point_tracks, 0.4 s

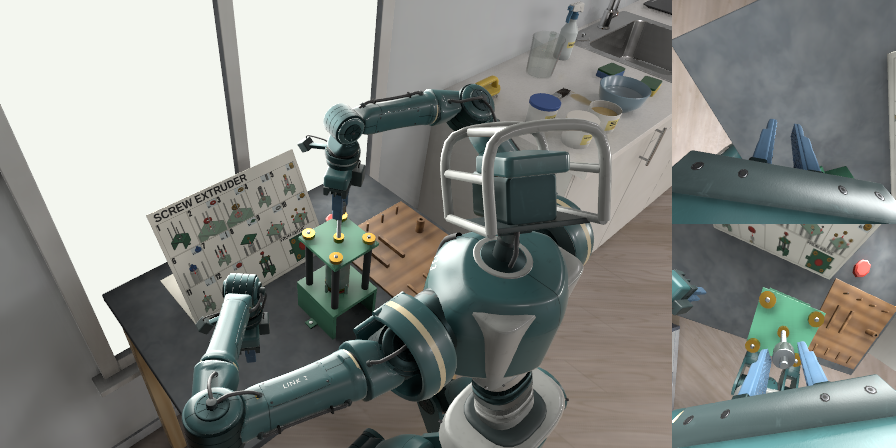R 9 -36 1154, -3 72 69, 26 -66 70, 38. L -185 277 1176, -3 73 69, -13 -68 72, 22. Base. Camera 1090, 2 -73 -68
0: (341.3, 161.0, 1.072)
1: (335.8, 214.9, 1.134)
2: (342.8, 197.5, 1.175)
10: (245.3, 316.8, 1.093)
11: (249.7, 342.1, 1.191)
12: (250.1, 358.5, 1.161)
base: (0.000, 0.000, 0.000)

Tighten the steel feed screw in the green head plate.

0: (341.0, 161.1, 1.073)
1: (346.9, 214.0, 1.138)
2: (331.9, 198.6, 1.173)
10: (245.3, 316.9, 1.094)
11: (249.8, 342.2, 1.191)
12: (250.1, 358.6, 1.161)
